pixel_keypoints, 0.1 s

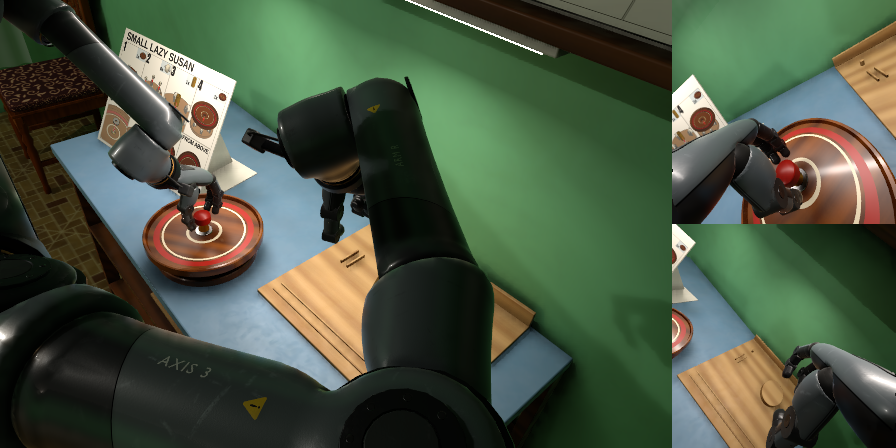R 19 -1 710, -5 76 65, 55 -52 65, 27, tips 17 17 108, 27 76 109, 6 44 75, -13 40 67. L -267 -18 1043, -4 76 64, -45 56 -69, 46, tips 17 -15 123, 26 -78 124, 6 -78 125, -13 -40 67. Base. Camera 776, 4 -76 -65

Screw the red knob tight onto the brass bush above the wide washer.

R520385501504513499523483503t500499500i500501500m500500499r500500499 L359411499363503496369469504t500499500i500500500m500500500r500500500 B500500500
